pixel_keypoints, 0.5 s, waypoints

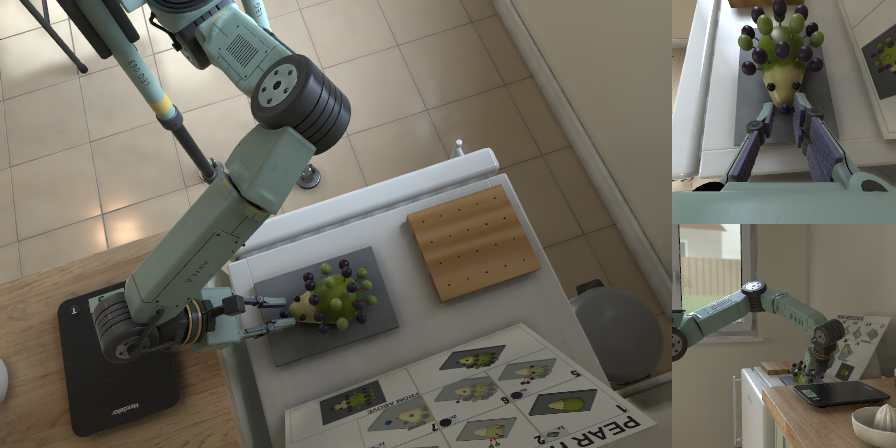R -98 149 802, 71 6 70, 24 92 -33, 24. Base. Camera 1699, -6 -32 -94

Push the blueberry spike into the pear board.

R363642476427613479432653479 B500500500
